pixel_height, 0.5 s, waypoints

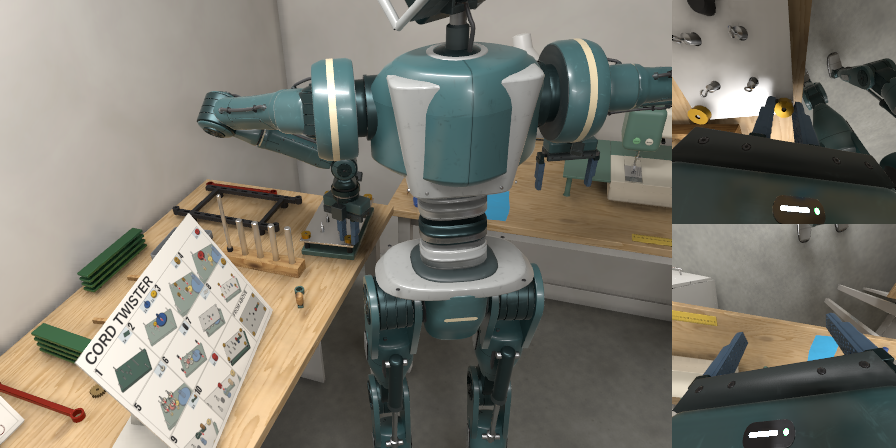R 508 703 1191, 0 100 0, -100 0 -3, 110. L -25 805 1158, 0 100 0, 82 0 -57, 25. Base. Camera 869, -4 55 83, 100 7 0

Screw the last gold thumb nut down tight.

R562182166 L348236064500500500515 B499500500
